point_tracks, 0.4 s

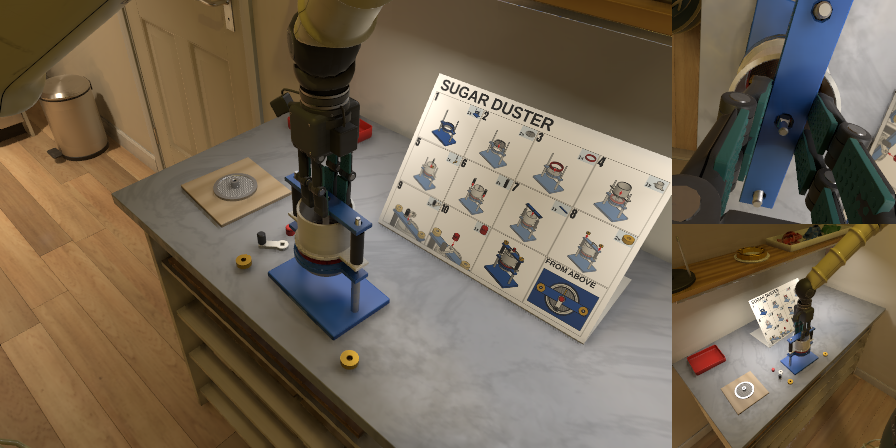R -15 -45 777, 0 76 65, 77 -42 49, 29. Base. Camera 680, 0 -76 -65
0: (324.1, 120.6, 0.698)
1: (311.9, 199.4, 0.765)
2: (337.9, 186.2, 0.789)
base: (0.000, 0.000, 0.000)

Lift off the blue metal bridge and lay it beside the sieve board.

0: (323.2, 99.2, 0.678)
1: (313.0, 181.0, 0.746)
2: (335.4, 170.2, 0.766)
